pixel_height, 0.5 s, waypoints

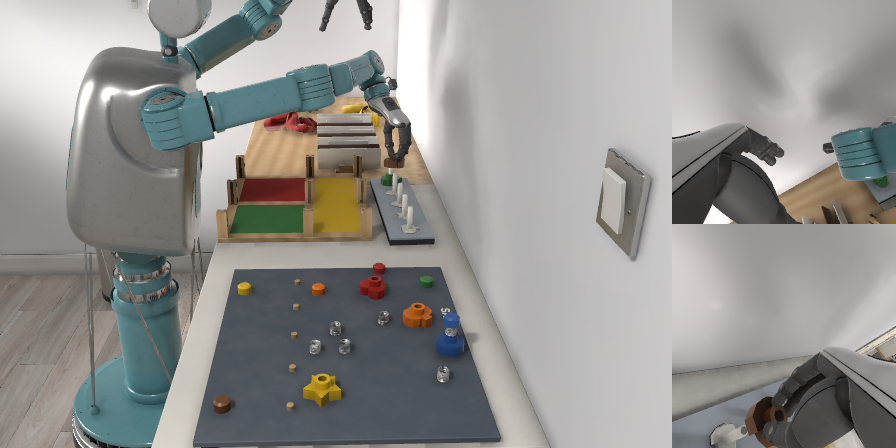R 147 521 1594, 0 100 -2, 55 -2 -83, 16, tips 14 31 124, 21 62 125, 4 62 125. L 24 239 1756, 0 100 0, -97 0 -25, 96, tips 15 12 123, 21 -106 124, 4 -106 125. Base. Camera 652, 0 41 91, 100 0 0

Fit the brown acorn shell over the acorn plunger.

R395159108500501500485t500508498i500495499m500497499 L345025413 B500500500
